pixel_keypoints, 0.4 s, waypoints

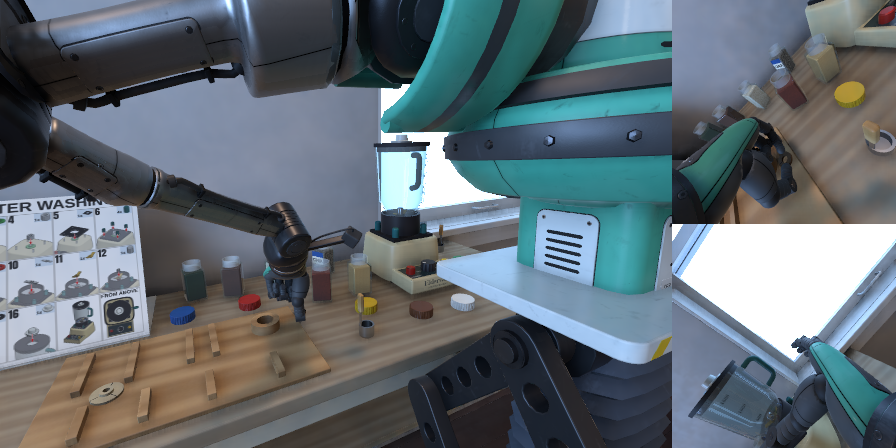R 355 -120 826, -98 -2 21, 21 -24 95, 96, tips 15 -33 109, 21 127 110, 4 127 112, -12 127 108, -30 122 87. L -71 171 618, 4 97 24, 21 23 -95, 8, tips 18 -30 107, 18 -62 108, 6 -45 65, -10 -42 57, -22 -41 52. Base. Camera 343, -3 -97 -24

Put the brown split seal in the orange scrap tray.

Rt501500500i500500499m500499500r500500500l500500500 L434548472441644480439636466t499498498i500504498m500500500r500500500l501500500
